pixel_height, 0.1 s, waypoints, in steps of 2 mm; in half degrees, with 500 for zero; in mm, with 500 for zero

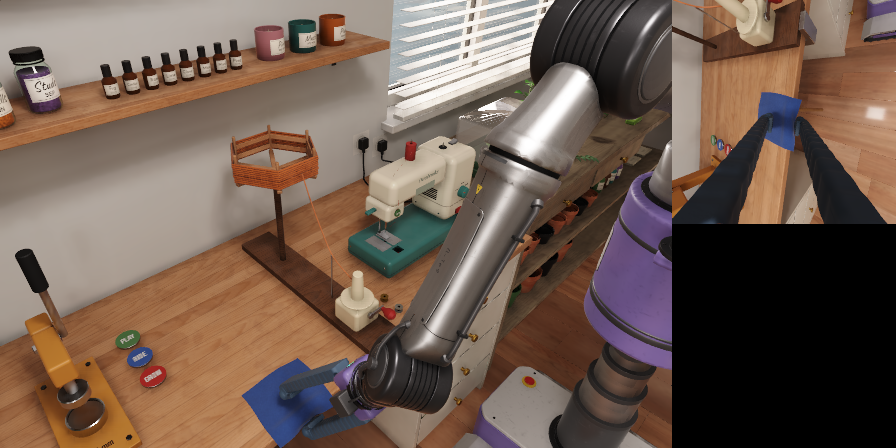R -68 827 549, -38 82 43, 55 57 -61, 58. Camera 1616, 0 57 82, 100 0 0

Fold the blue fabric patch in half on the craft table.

R303406394500500500499
